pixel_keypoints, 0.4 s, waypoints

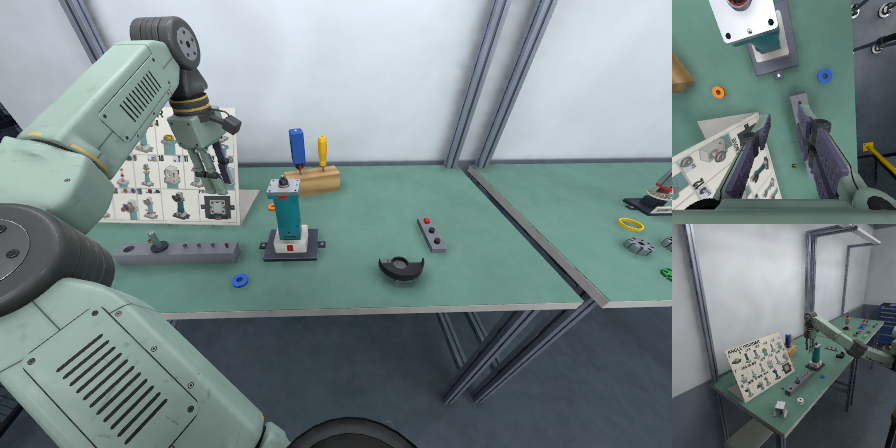R -256 -96 544, 3 75 66, -22 65 -73, 34. Base. Head 9 39. Camera 482, 0 -78 -63

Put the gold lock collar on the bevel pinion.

R333437576360494560351515560 B501501500
